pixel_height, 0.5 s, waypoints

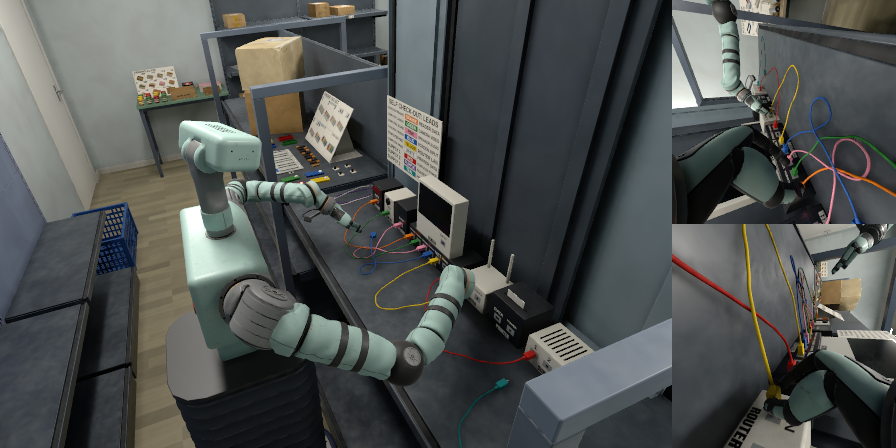R 311 836 927, 57 77 27, -41 -1 91, 4, tips 17 27 104, 15 50 105, 5 38 53. L 18 767 1183, 57 72 41, -58 -1 82, 14, tips 13 -20 104, 13 -58 105, 5 -36 62. Base. Camera 882, -4 53 85, 100 7 0

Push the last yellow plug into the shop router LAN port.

R461287047500500500496t500525490i503477489m500500500 L355227115500500500499t500500500i500500500m500500500 B500500500
